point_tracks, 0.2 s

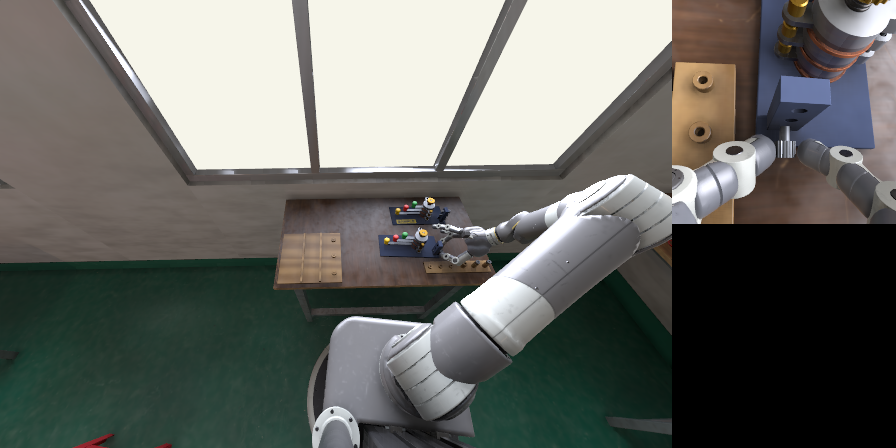R 441 110 918, -58 35 73, 7 -88 47, 15, tips 0 -18 174, 30 103 173, 0 20 177, -30 103 173. Base. Camera 1597, 0 -59 -81
0: (472.9, 241.2, 0.830)
1: (443.3, 253.8, 0.910)
2: (441.9, 245.8, 0.927)
3: (0.000, -0.018, 0.174)
4: (0.030, 0.103, 0.173)
5: (0.000, 0.020, 0.177)
6: (-0.030, 0.103, 0.173)
base: (0.000, 0.000, 0.000)

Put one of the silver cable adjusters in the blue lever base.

0: (472.5, 241.3, 0.830)
1: (443.3, 255.7, 0.906)
2: (441.3, 244.2, 0.930)
3: (0.000, -0.031, 0.176)
4: (0.030, 0.119, 0.162)
5: (0.000, 0.024, 0.178)
6: (-0.030, 0.118, 0.163)
